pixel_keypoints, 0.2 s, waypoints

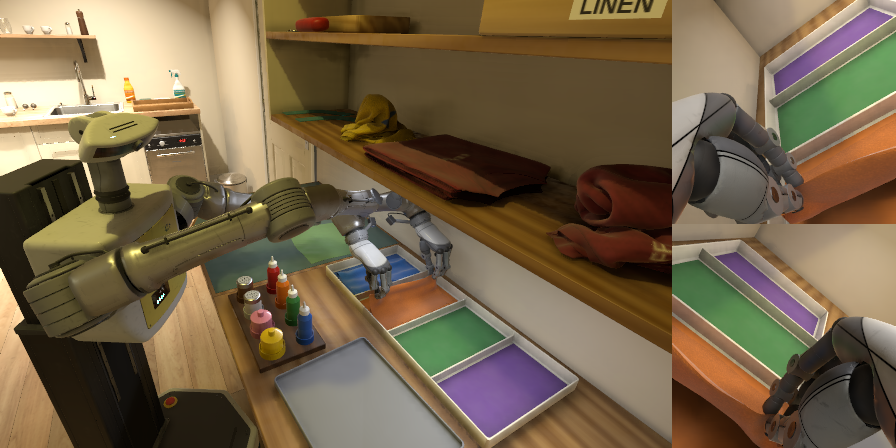R 117 187 1006, 7 94 33, 55 24 -80, 0, tips 18 44 133, 26 58 135, 6 57 134, -11 47 60. L 290 145 1093, 8 94 34, -59 -23 77, 0, tips 18 -47 135, 25 -61 135, 7 -57 135, -11 -47 60. Base. Camera 699, 2 -89 -46

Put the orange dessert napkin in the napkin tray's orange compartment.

R540544508537600512542605513t501513495i498492497m500496498r500500501 L595519508591571511597576512t502482492i499507498m499508496r500500500 B500500500
